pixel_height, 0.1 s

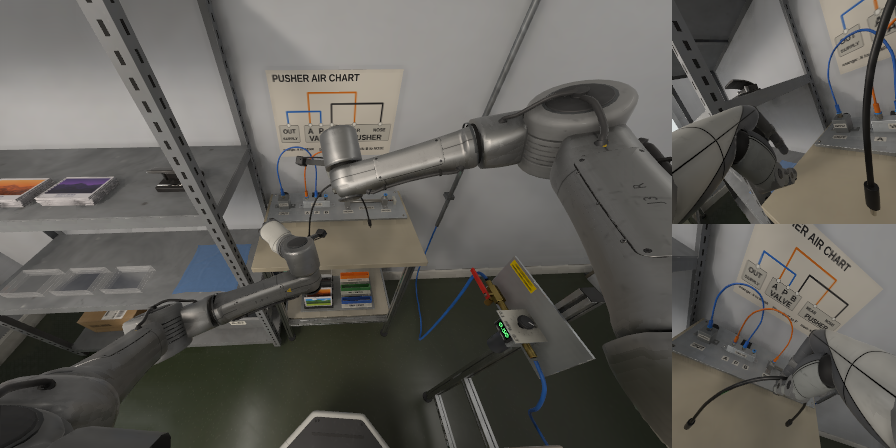R 0 395 563, -3 99 13, 12 -12 98, 0, tips 17 44 135, 18 55 135, 7 48 67, -11 46 60. L -191 547 502, -20 84 50, 72 47 -50, 13, tips 15 -30 134, 17 -71 136, 7 -47 80, -11 -43 71. Base. Head 3 44. Camera 669, 0 70 72, 100 0 0

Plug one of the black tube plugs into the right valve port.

R333184281501502498500t502515495i503486495m500500500r500500500 L278235122512491491499t500500500i500500499m500500499r500500499 B500500500
